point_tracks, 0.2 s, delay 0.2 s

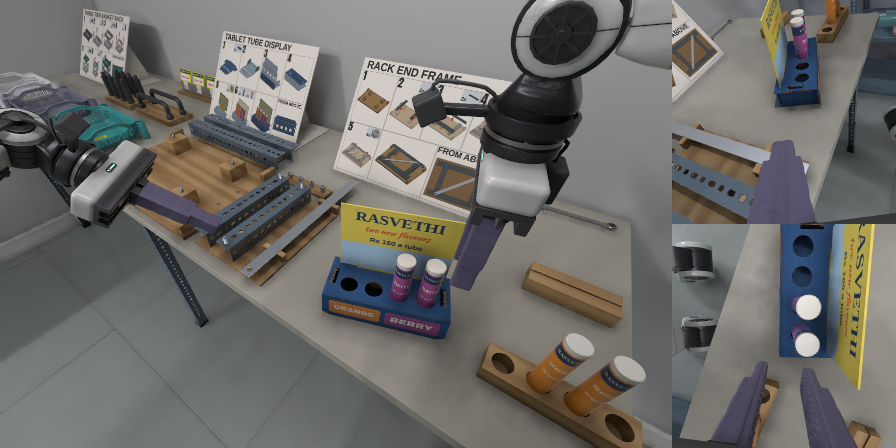R 163 53 386, 0 74 67, 38 -62 68, 35. L -205 -1 501, 82 43 37, -8 74 -67, 0. Base. Camera 472, 0 -75 -67
0: (497.4, 187.3, 0.306)
1: (461.3, 281.2, 0.368)
2: (465.3, 250.2, 0.405)
10: (131.9, 187.7, 0.456)
11: (207.9, 227.0, 0.494)
12: (212.3, 218.0, 0.508)
base: (0.000, 0.000, 0.000)

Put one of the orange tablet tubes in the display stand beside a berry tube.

0: (616.0, 226.7, 0.263)
1: (548.5, 332.1, 0.319)
2: (553.2, 282.5, 0.367)
10: (131.7, 187.7, 0.456)
11: (207.7, 227.1, 0.494)
12: (212.1, 218.1, 0.508)
